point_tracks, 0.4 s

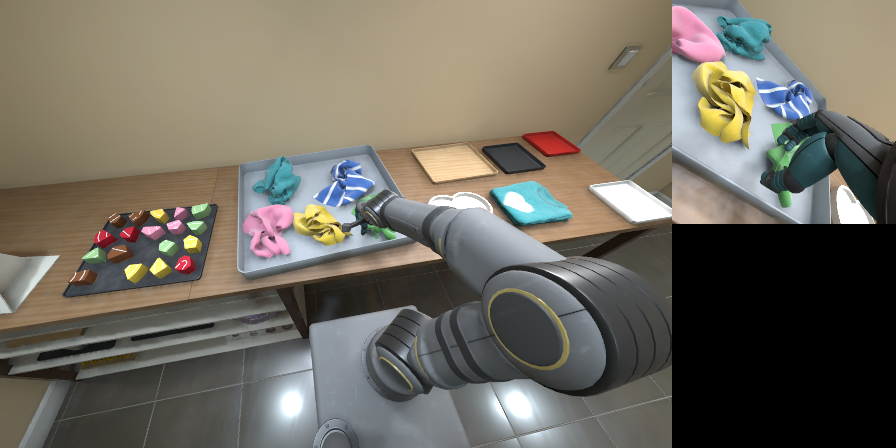R 76 3 673, 1 61 79, -12 -78 61, 40, tips 12 13 104, 18 65 105, 3 66 105. Base. Head -10 52. Camera 676, 0 -62 -79
0: (364.1, 195.7, 0.579)
1: (362.1, 232.2, 0.655)
2: (358.4, 216.5, 0.692)
3: (0.012, 0.013, 0.104)
4: (0.018, 0.065, 0.105)
5: (0.003, 0.066, 0.105)
base: (0.000, 0.000, 0.000)
head: (-0.175, 0.907)

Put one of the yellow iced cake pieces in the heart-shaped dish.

0: (319.9, 198.2, 0.564)
1: (326.2, 235.0, 0.640)
2: (317.7, 219.2, 0.676)
3: (0.012, 0.012, 0.104)
4: (0.018, 0.068, 0.105)
5: (0.003, 0.067, 0.105)
